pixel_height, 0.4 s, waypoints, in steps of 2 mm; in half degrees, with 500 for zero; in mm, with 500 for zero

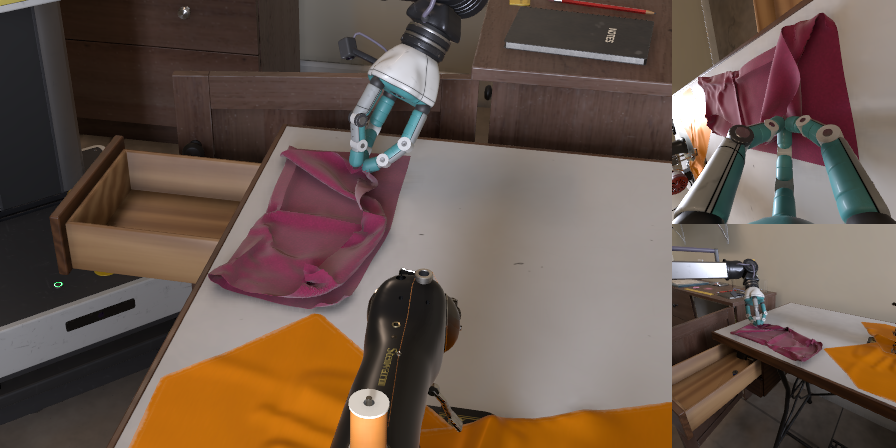R 33 668 1187, -47 77 -43, 67 63 39, 1, tips 0 -7 148, 7 6 147, -8 5 147. Camera 1458, 0 54 84, 100 0 0

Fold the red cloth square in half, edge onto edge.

R387146395500500500499t500507497i494495497m506495497
